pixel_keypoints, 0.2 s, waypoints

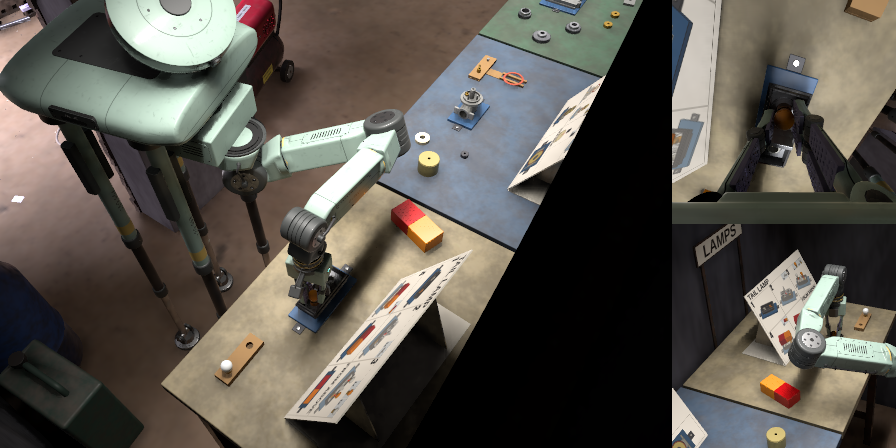R -50 157 1276, 4 60 80, -94 -25 24, 23. Base. Camera 1180, -4 -60 -80

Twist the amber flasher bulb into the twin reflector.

R473561500484607500470599500 B499500500
